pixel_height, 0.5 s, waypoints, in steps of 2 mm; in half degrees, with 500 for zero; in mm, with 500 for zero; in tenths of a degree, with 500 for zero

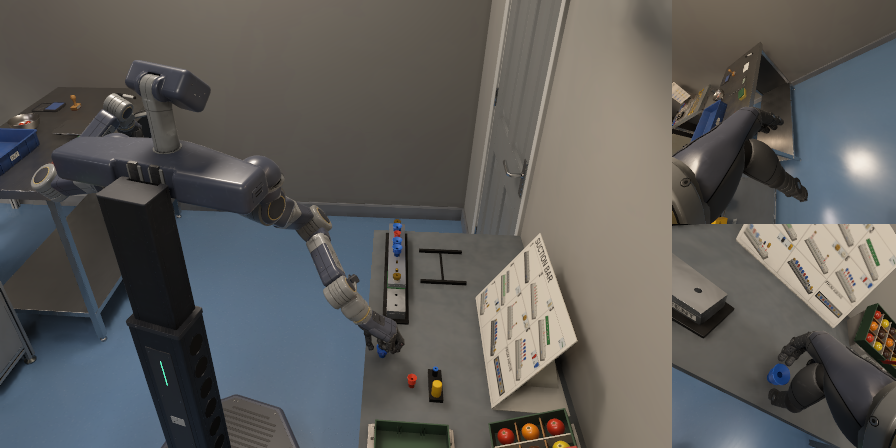R 107 1137 1057, 0 100 0, 100 0 -10, 45, tips 15 17 124, 24 77 125, 7 77 126, -10 41 66, -21 40 59. L -701 839 1705, 0 100 0, 25 0 -97, 96, tips 15 12 123, 21 -106 124, 4 -106 125, -13 -107 122, -28 -104 102. Base. Camera 2023, -1 56 83, 100 2 0

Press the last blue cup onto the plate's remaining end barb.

R381347440500500500489t500508500i500492500m500491500r500500499l500500500 L139150592 B500500500
